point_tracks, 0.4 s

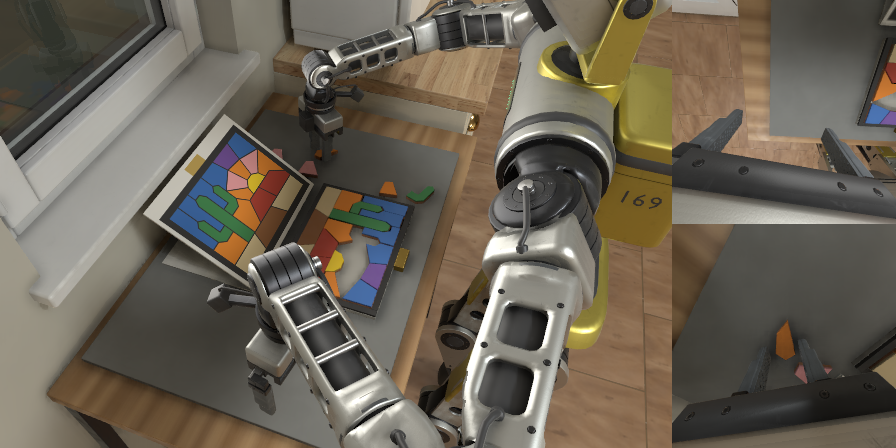R -35 -171 1230, -1 66 75, 54 63 -55, 40. L -58 194 722, -1 66 75, 50 -65 58, 110. Base. Camera 839, 0 -66 -75
0: (319.1, 105.4, 1.140)
1: (313.0, 141.4, 1.246)
2: (326.7, 155.9, 1.213)
10: (286.7, 320.2, 0.631)
11: (316.7, 330.0, 0.759)
12: (264.3, 407.7, 0.684)
base: (0.000, 0.000, 0.000)

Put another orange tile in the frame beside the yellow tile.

0: (319.1, 106.3, 1.140)
1: (313.0, 142.2, 1.247)
2: (326.7, 156.7, 1.213)
